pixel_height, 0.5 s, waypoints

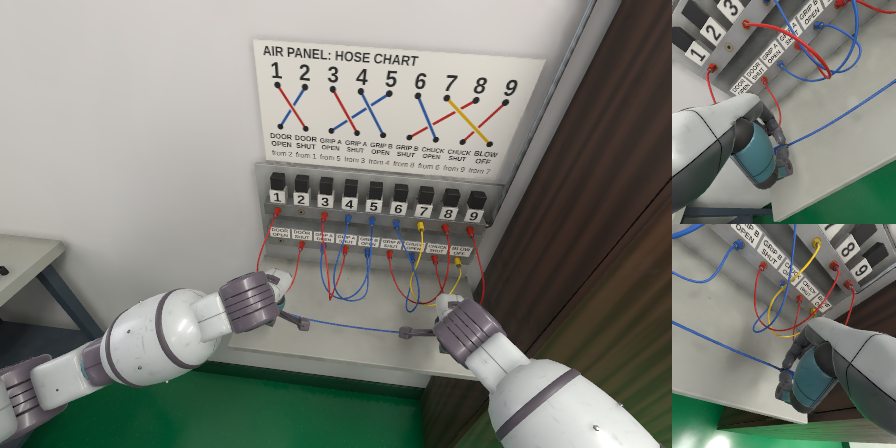R 283 644 395, 19 98 2, 28 -8 96, 0, tips 25 44 133, 27 71 136, 9 55 79. L -123 646 457, -15 98 10, -14 8 -99, 0, tips 25 -44 133, 27 -72 136, 8 -56 80. Base. Camera 708, 3 63 78, 100 -4 0

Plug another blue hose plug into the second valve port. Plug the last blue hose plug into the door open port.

R441325119501459501500t501508496i502491496m500500501 L270300112502539497500t501491496i501509495m500500500 B500500500
